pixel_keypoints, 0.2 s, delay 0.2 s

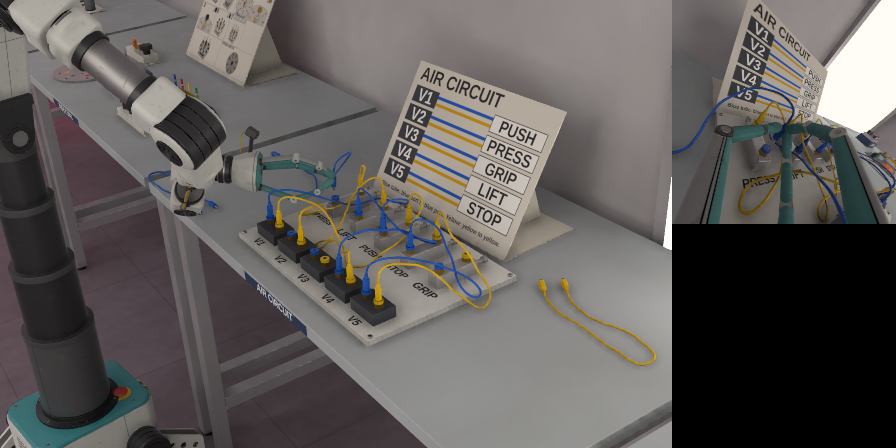R -12 -97 1866, 100 8 -1, -4 41 -91, 4, tips 0 -10 198, 5 5 197, -3 7 197. Base. Camera 902, -7 -88 -48

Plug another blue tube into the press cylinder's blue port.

R435425502493428504492436499t500519493i481487490m516485491 B500500500
